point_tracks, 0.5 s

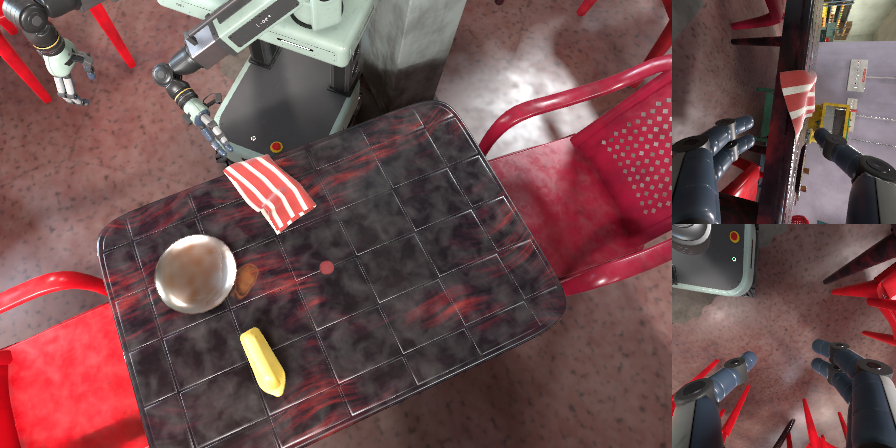R -635 -347 1194, 0 34 94, -18 92 -34, 60, tips 0 -39 146, 12 38 147, -12 38 147. L -304 -216 1290, 64 77 2, 19 -13 -97, 66, tips 0 42 145, 12 -41 146, -12 -40 146. Camera 1860, 0 -34 -94
0: (58.2, 53.8, 1.081)
1: (90.1, 73.0, 1.208)
2: (78.6, 99.2, 1.181)
3: (0.000, -0.039, 0.146)
4: (0.012, 0.038, 0.147)
5: (-0.012, 0.038, 0.147)
10: (195.8, 110.2, 1.287)
11: (223.2, 139.5, 1.248)
12: (224.6, 148.7, 1.331)
13: (0.000, 0.042, 0.145)
14: (0.012, -0.041, 0.146)
15: (-0.012, -0.040, 0.146)

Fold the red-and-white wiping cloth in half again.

0: (58.3, 53.9, 1.082)
1: (90.2, 73.1, 1.208)
2: (78.6, 99.3, 1.181)
4: (0.012, 0.039, 0.147)
5: (-0.012, 0.039, 0.147)
10: (199.2, 111.2, 1.286)
11: (226.4, 140.8, 1.246)
12: (227.6, 149.9, 1.330)
15: (-0.012, -0.041, 0.146)
